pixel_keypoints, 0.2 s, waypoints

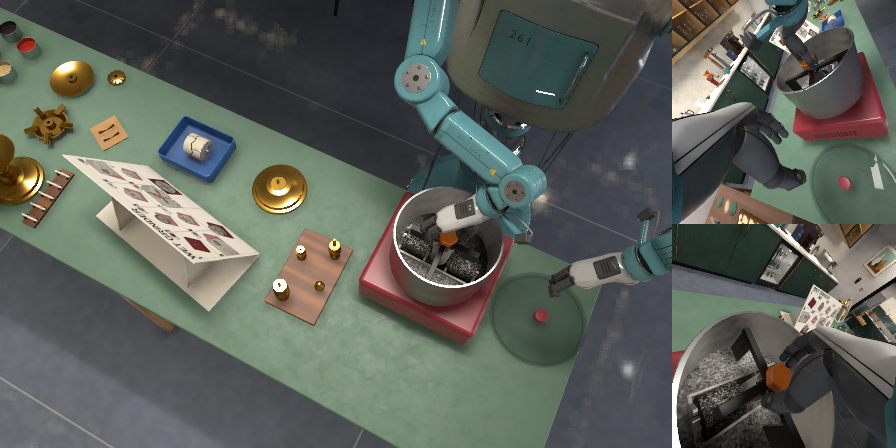R 238 28 1195, 1 40 92, -100 5 -1, 56, tips 15 11 124, 21 83 125, 4 82 126. L 471 121 1115, 1 41 91, 99 -15 5, 56, tips 15 -11 124, 21 -82 125, 4 -82 125. Base. Camera 1360, -2 -40 -92

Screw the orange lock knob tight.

R621484500627518500594519500t500500500i500500500m500501500 L759558501752586501718594501t500499500i500501500m500500500 B500500500
